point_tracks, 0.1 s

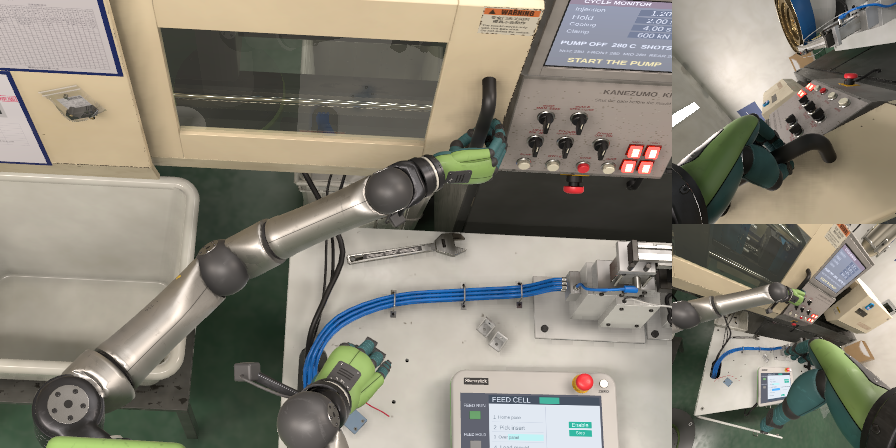R 3 223 1501, -3 40 92, 52 -77 36, 96, tips 15 -12 123, 21 106 124, 4 106 125, -13 107 122, -28 104 102. L 250 -151 1812, 37 -75 55, -92 -37 12, 0, tips 15 -34 122, 19 -45 121, 4 -47 121, -13 -52 122, -28 -58 109. Camera 2916, 4 -40 -92
0: (340.3, 360.5, 1.391)
1: (314.5, 420.4, 1.480)
2: (358.6, 350.7, 1.521)
3: (0.015, -0.012, 0.123)
4: (0.021, 0.106, 0.124)
5: (0.004, 0.106, 0.125)
6: (-0.013, 0.107, 0.122)
7: (-0.028, 0.104, 0.102)
10: (463.5, 184.9, 1.746)
11: (479.8, 130.3, 1.814)
12: (491.1, 134.6, 1.811)
13: (0.015, -0.034, 0.122)
14: (0.019, -0.045, 0.121)
15: (0.004, -0.047, 0.121)
16: (-0.013, -0.052, 0.122)
17: (-0.028, -0.058, 0.109)

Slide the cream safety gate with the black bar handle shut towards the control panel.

0: (342.8, 362.9, 1.389)
1: (316.8, 422.5, 1.479)
2: (360.8, 352.7, 1.520)
10: (467.2, 192.8, 1.740)
11: (471.9, 133.6, 1.811)
12: (505.1, 145.9, 1.804)
13: (0.015, -0.013, 0.125)
14: (0.020, -0.079, 0.126)
15: (0.004, -0.079, 0.125)
16: (-0.013, -0.080, 0.122)
17: (-0.029, -0.081, 0.110)
